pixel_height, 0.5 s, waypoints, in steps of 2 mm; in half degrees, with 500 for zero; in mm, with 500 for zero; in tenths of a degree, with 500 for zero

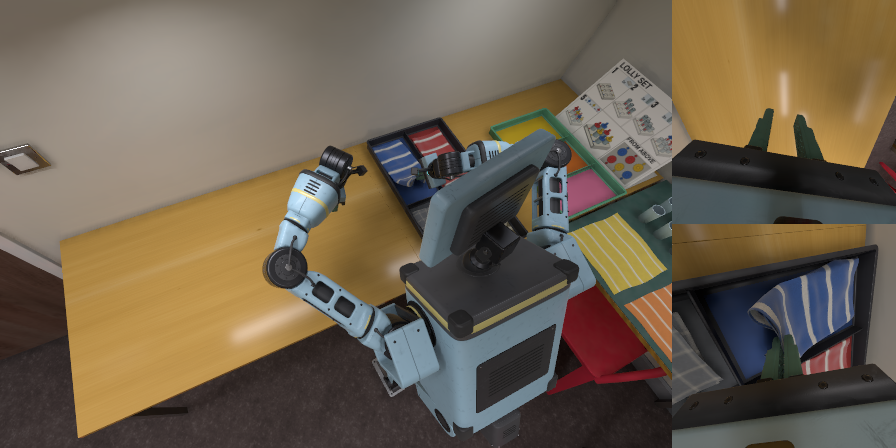R 354 1047 756, -19 89 42, -36 -46 81, 3. L 30 943 568, 0 100 0, 16 0 -99, 30. Base. Camera 1943, 4 89 46, 100 -4 0

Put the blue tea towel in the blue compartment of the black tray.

R419183435497500499497 L332202500 B500500500
